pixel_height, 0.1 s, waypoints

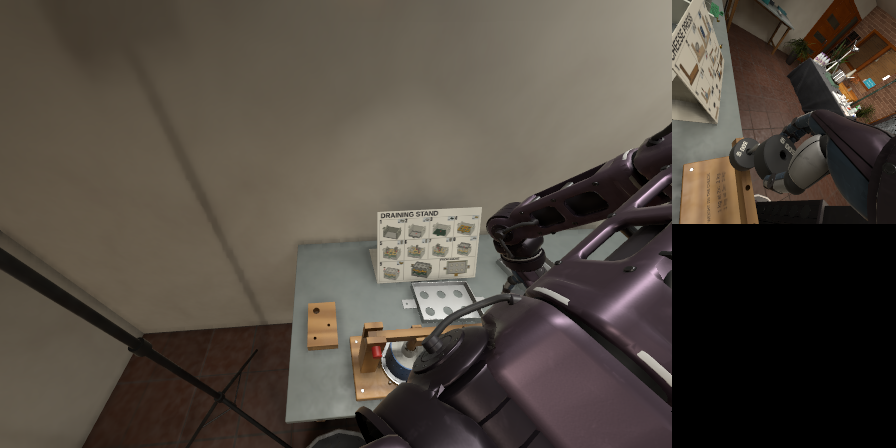R 400 450 247, 0 100 0, 74 0 -67, 48, tips 12 9 104, 20 69 105, 4 70 106, -8 36 47, -18 35 42. Base. Head -38 42. Camera 813, 0 67 74, 100 0 0

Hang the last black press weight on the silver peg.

R528301358500500499486t502534491i498483498m500482495r500499501l500500500 B500500500 E505500
